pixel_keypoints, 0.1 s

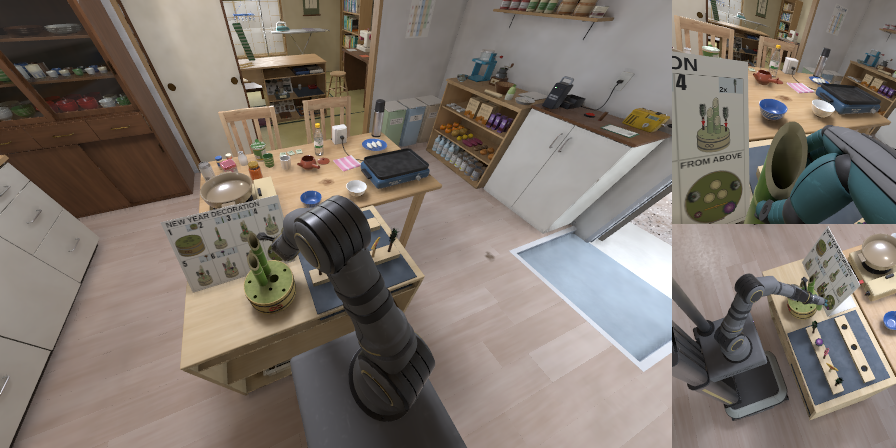R -176 64 808, -43 44 79, 44 -66 61, 28, tips 13 17 104, 18 57 105, 3 57 106. Base. Camera 847, 0 -68 -73

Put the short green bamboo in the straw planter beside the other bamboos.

R449518456437548456440537448t501516497i500490498m500494498 B500500500
